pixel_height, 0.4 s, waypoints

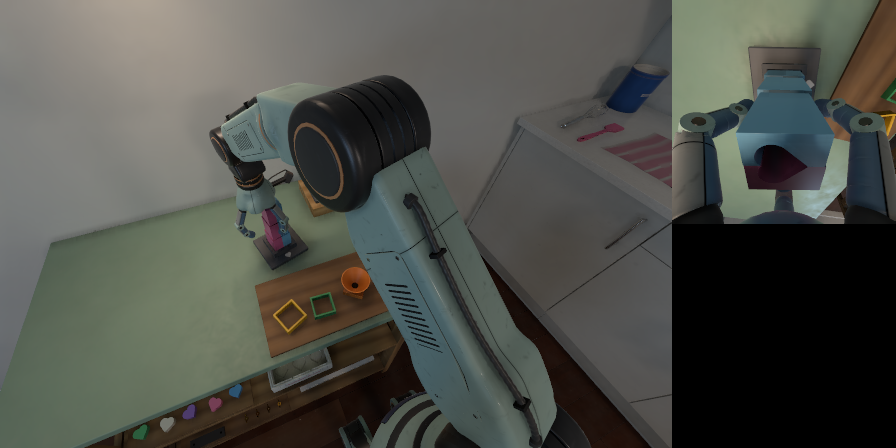R -182 548 464, 3 100 2, 13 1 -99, 71, tips 0 -44 147, 38 22 147, -36 21 147. Base. Camera 667, 0 76 65, 100 0 0

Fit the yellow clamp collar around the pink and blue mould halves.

R263216148500500500499t500501500i499499500m499500500 B500500500
